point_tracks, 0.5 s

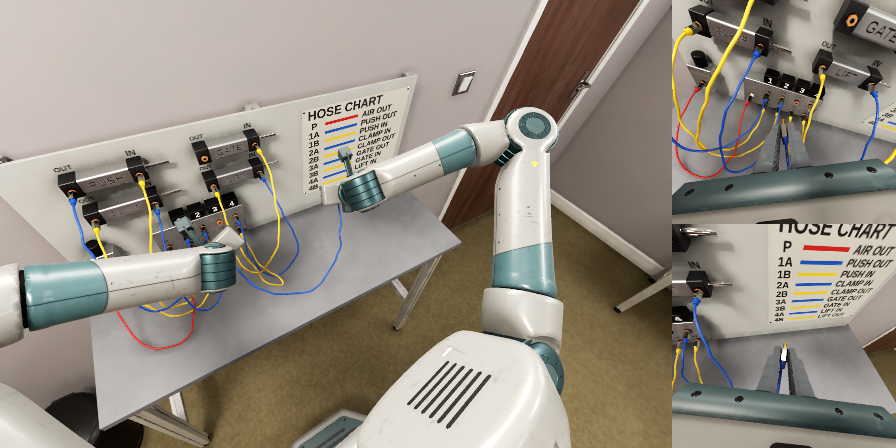R 2 -82 861, -20 -7 98, 97 -13 19, 14. L -304 53 765, -37 -8 92, 67 -71 21, 14. Base. Camera 868, 6 -65 -75
0: (345.6, 192.1, 0.744)
1: (329.7, 194.1, 0.858)
2: (341.7, 192.7, 0.864)
10: (212.4, 252.9, 0.654)
11: (217.3, 239.5, 0.768)
12: (206.8, 249.6, 0.761)
base: (0.000, 0.000, 0.000)

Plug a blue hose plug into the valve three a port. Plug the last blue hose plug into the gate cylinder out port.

0: (310.6, 182.7, 0.680)
1: (292.2, 188.5, 0.787)
2: (299.4, 186.2, 0.794)
10: (212.2, 244.6, 0.766)
11: (224.8, 233.3, 0.883)
12: (219.0, 237.4, 0.883)
